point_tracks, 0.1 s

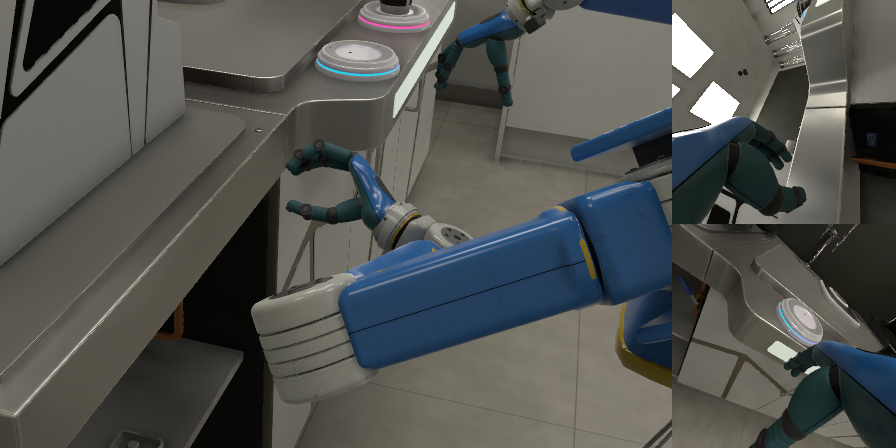R 221 -215 1384, -6 87 48, -84 -30 45, 96, tips 15 -12 123, 21 106 124, 4 106 125. L -50 -48 1125, -97 2 26, -5 96 -26, 35, tips 15 -22 124, 21 -72 125, 4 -72 125. Base. Camera 1372, 6 -87 -48
0: (483.0, 15.5, 1.327)
1: (505.9, 98.1, 1.358)
2: (440.2, 81.1, 1.411)
3: (0.015, -0.012, 0.123)
4: (0.021, 0.106, 0.124)
5: (0.004, 0.106, 0.125)
10: (387.1, 183.2, 1.094)
11: (295.6, 206.3, 1.118)
12: (298.3, 165.9, 1.132)
13: (0.015, -0.022, 0.124)
14: (0.021, -0.072, 0.125)
15: (0.004, -0.072, 0.125)
base: (0.000, 0.000, 0.000)

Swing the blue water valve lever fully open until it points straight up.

0: (483.4, 15.3, 1.326)
1: (506.4, 98.0, 1.357)
2: (440.6, 81.0, 1.410)
10: (387.3, 183.1, 1.093)
11: (295.7, 206.2, 1.117)
12: (298.4, 165.6, 1.131)
base: (0.019, -0.026, 0.000)
